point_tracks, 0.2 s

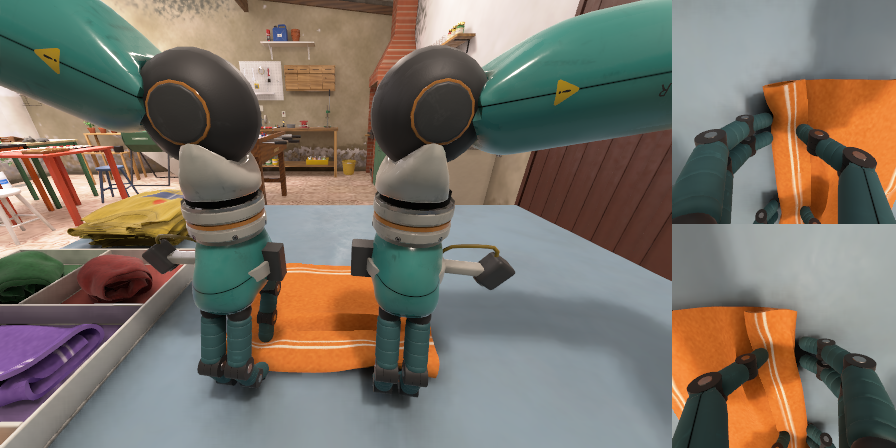R 60 138 260, 0 90 43, -13 43 -90, 34, tips 0 -26 144, 12 24 147, -12 25 147. L -86 136 264, 1 90 44, 14 -43 89, 25, tips 0 22 144, 12 -21 146, -12 -20 146. Base. Head 0 24. Camera 251, 0 -91 -41
0: (403.6, 256.9, 0.209)
1: (388.5, 329.9, 0.284)
2: (392.0, 374.8, 0.236)
3: (0.000, -0.026, 0.144)
4: (0.012, 0.024, 0.147)
5: (-0.012, 0.025, 0.147)
10: (236.0, 254.9, 0.212)
11: (264.8, 329.8, 0.284)
12: (247.2, 366.5, 0.244)
13: (0.000, 0.022, 0.144)
14: (0.012, -0.021, 0.146)
15: (-0.012, -0.020, 0.146)
base: (0.000, 0.000, 0.000)
head: (0.000, 0.422)

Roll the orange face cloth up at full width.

0: (403.0, 256.2, 0.212)
1: (388.5, 331.6, 0.284)
2: (391.6, 370.0, 0.242)
3: (0.000, -0.022, 0.145)
4: (0.012, 0.021, 0.146)
5: (-0.012, 0.021, 0.146)
10: (237.5, 255.5, 0.215)
11: (263.9, 333.2, 0.282)
12: (250.1, 362.0, 0.250)
13: (0.000, 0.017, 0.144)
14: (0.012, -0.017, 0.145)
15: (-0.012, -0.015, 0.145)
